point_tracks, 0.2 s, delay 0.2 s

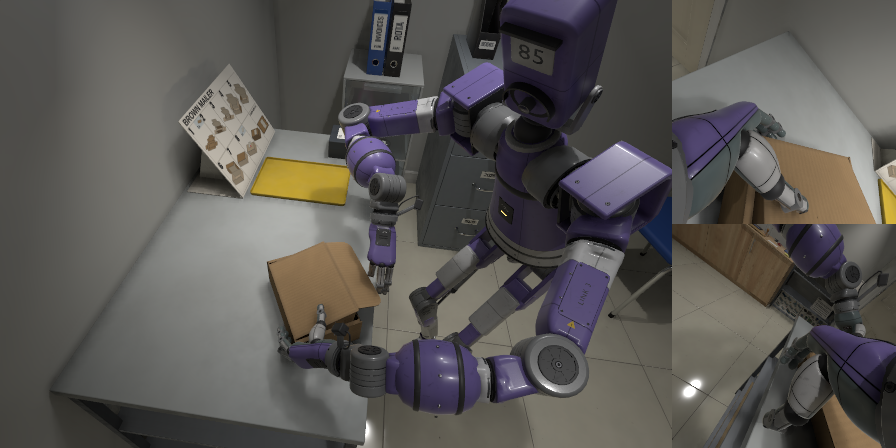R 115 131 910, -5 74 67, -11 66 -74, 69, tips 15 4 124, 23 89 126, 7 89 125, -10 40 66. L -76 214 799, -20 -43 88, 84 -54 -8, 86, tips 15 4 124, 21 -97 126, 4 -97 125, -12 -99 121. Base. Camera 805, 4 -70 -71
0: (387.9, 241.2, 0.829)
1: (381.1, 261.8, 0.943)
2: (380.6, 289.3, 0.876)
3: (0.015, 0.004, 0.124)
4: (0.023, 0.089, 0.126)
5: (0.007, 0.089, 0.125)
6: (-0.010, 0.040, 0.066)
10: (307.5, 362.4, 0.693)
11: (320.5, 307.9, 0.795)
12: (280.7, 332.9, 0.803)
13: (0.015, 0.004, 0.124)
14: (0.021, -0.097, 0.126)
15: (0.004, -0.097, 0.125)
16: (-0.012, -0.099, 0.121)
base: (0.000, 0.000, 0.000)

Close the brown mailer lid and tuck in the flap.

0: (379.1, 239.5, 0.812)
1: (373.2, 260.8, 0.925)
2: (372.0, 288.8, 0.859)
3: (0.015, 0.005, 0.124)
5: (0.006, 0.090, 0.126)
10: (302.8, 362.7, 0.684)
11: (317.0, 305.4, 0.781)
12: (279.5, 332.3, 0.798)
13: (0.015, 0.004, 0.125)
16: (-0.012, -0.096, 0.122)
